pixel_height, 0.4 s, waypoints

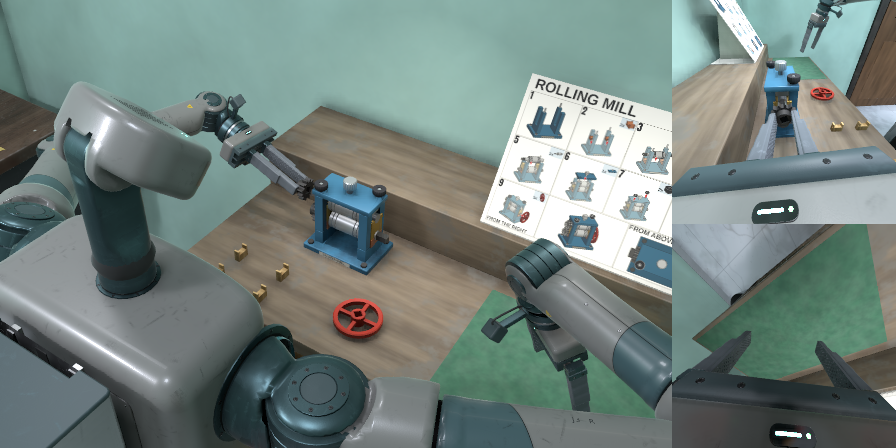R 363 890 708, 33 94 8, -25 0 97, 120. L -71 895 1213, 76 34 -55, -55 -12 -83, 28. Base. Camera 1008, 1 64 77, 100 -1 0

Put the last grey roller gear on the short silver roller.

R559374118 L297183114500500500472 B500500500
